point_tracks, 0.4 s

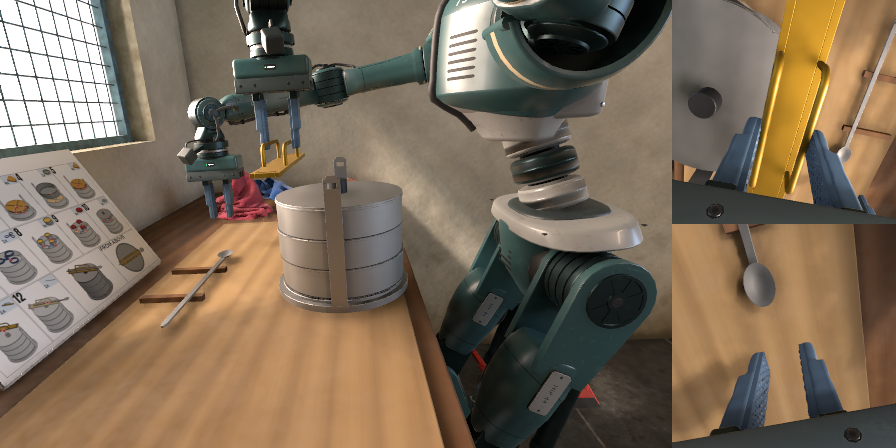R -251 -27 857, 7 96 28, -100 5 7, 26. L -87 -131 614, 6 96 28, -100 4 7, 37. Base. Camera 306, -6 -96 -28
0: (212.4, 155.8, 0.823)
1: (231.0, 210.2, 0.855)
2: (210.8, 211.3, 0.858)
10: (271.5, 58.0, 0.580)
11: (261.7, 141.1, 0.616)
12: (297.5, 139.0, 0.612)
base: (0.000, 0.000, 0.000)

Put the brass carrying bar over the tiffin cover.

0: (206.2, 168.8, 0.748)
1: (226.9, 228.0, 0.779)
2: (204.7, 229.1, 0.783)
10: (320.9, 44.6, 0.585)
11: (320.5, 127.1, 0.619)
12: (333.1, 126.3, 0.618)
